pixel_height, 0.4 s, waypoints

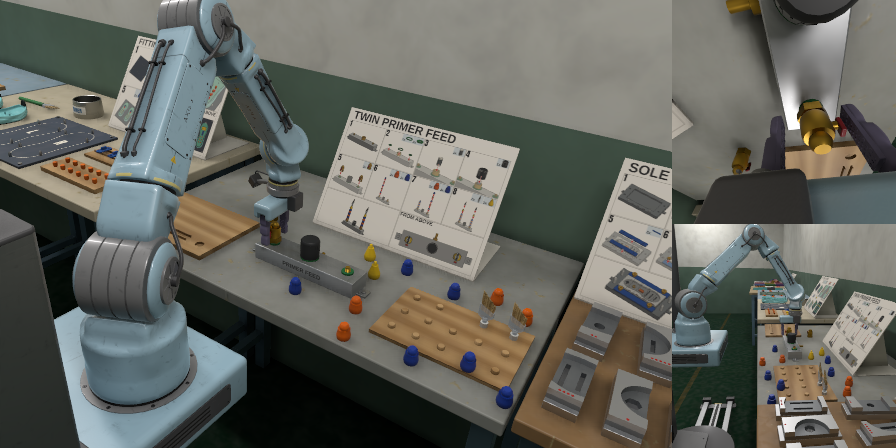R -78 603 1090, 0 100 0, -50 0 -86, 56. Base. Camera 662, 3 47 88, 100 -7 0

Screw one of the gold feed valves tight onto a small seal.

R276226059499447500500 B500500500
